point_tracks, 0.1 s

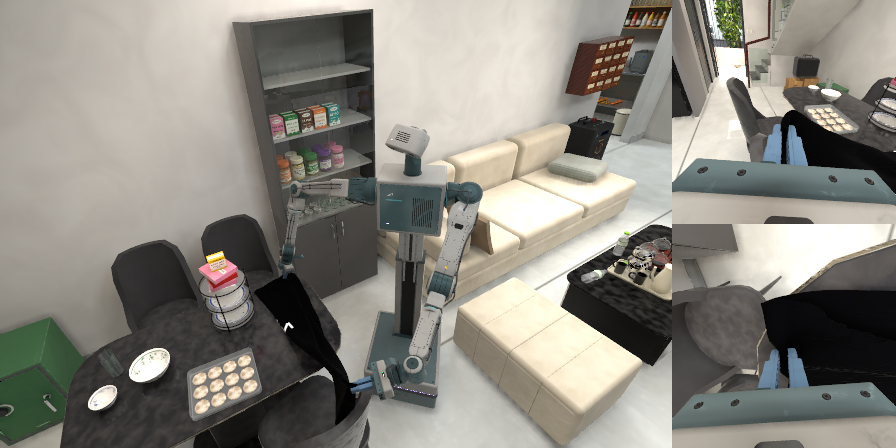R -316 315 2075, -21 78 58, 47 61 -65, 11. L 61 545 1133, -95 31 5, -13 -54 84, 6. Camera 2162, -8 -83 -55
0: (285.7, 260.6, 2.005)
1: (282.3, 273.0, 2.085)
2: (284.2, 276.5, 2.065)
10: (387.8, 376.4, 1.127)
11: (352.6, 382.9, 1.144)
12: (353.9, 390.3, 1.122)

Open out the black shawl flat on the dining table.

0: (286.0, 261.2, 2.001)
1: (282.7, 273.7, 2.081)
2: (284.3, 276.9, 2.063)
10: (385.6, 375.2, 1.136)
11: (350.7, 381.6, 1.153)
12: (352.1, 389.1, 1.130)
